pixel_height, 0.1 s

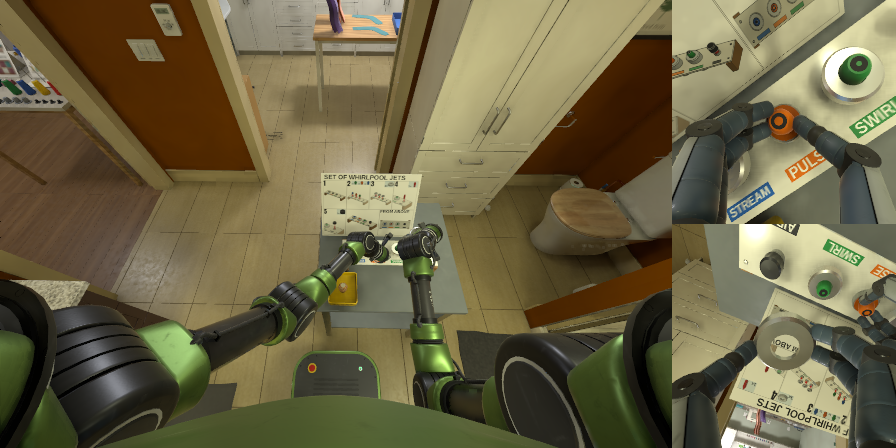R 301 772 446, 9 85 52, -89 30 -35, 48, tips 0 -33 144, 12 33 146, -12 32 146. L 179 914 463, 20 81 55, 74 24 -62, 18, tips 0 16 144, 12 -18 146, -12 -18 147. Base. Camera 1005, 0 84 54, 100 0 0

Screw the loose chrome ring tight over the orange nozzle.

R417234232500500500485t500530490i500474493m500474492 L377245112500499500504t500502500i500499500m500499500 B500500500
